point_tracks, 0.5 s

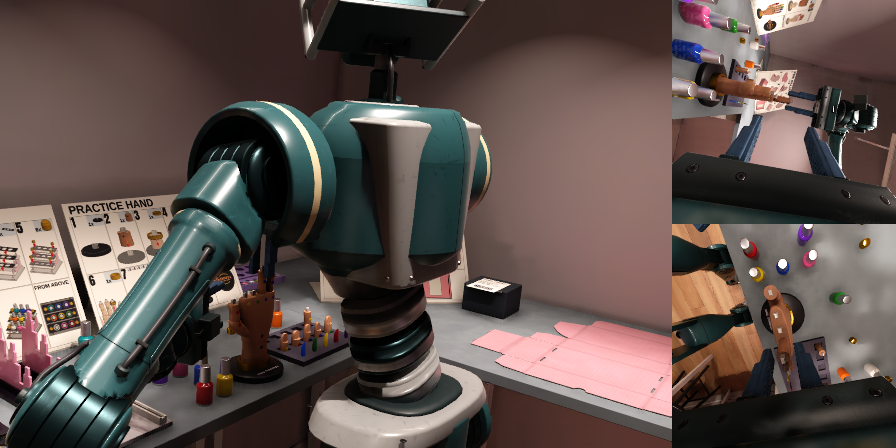R -140 85 1256, -7 98 18, -79 -17 58, 28. L -197 133 1089, 26 -16 95, 7 -98 -18, 56. Base. Camera 527, 7 -98 -18
0: (264.1, 205.3, 1.234)
1: (270.1, 270.9, 1.242)
2: (251.6, 265.6, 1.270)
10: (179.0, 327.4, 0.974)
11: (215.3, 282.3, 1.082)
12: (213.5, 327.0, 1.095)
base: (0.000, 0.000, 0.000)

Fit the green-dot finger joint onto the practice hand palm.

0: (263.7, 185.7, 1.266)
1: (270.3, 249.9, 1.273)
2: (250.6, 244.9, 1.303)
10: (179.1, 327.3, 0.974)
11: (215.4, 282.2, 1.082)
12: (213.6, 326.9, 1.095)
